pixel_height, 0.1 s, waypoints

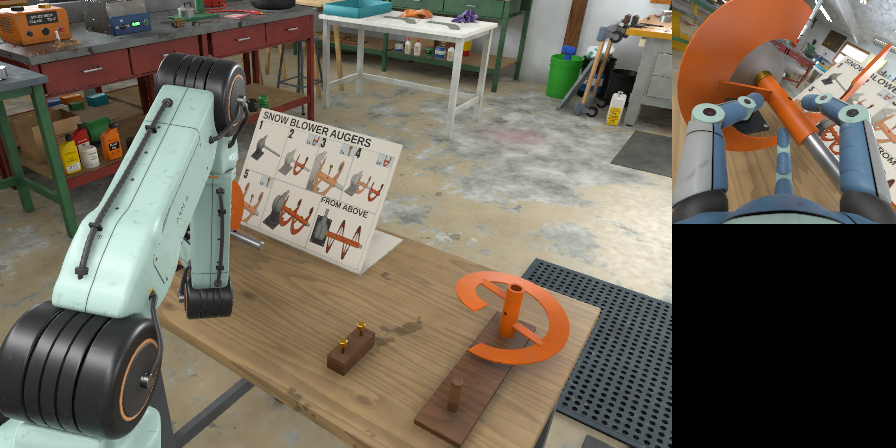R -273 557 972, -27 0 96, 96 0 27, 49, tips 0 -35 147, 27 16 146, -28 15 146. Base. Camera 694, 1 49 87, 100 -2 0

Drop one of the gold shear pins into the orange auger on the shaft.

R201231137499500500491t500506500i496498500m504498500 B500500500
